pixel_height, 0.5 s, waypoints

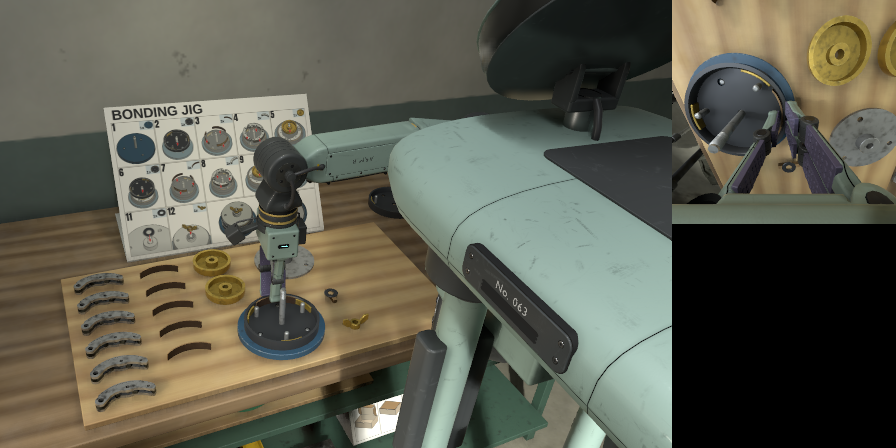R -54 667 859, -1 100 2, -33 -2 94, 12. Base. Camera 726, 4 52 85, 100 -8 0

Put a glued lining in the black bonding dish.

R273282073500499500505 B500500500
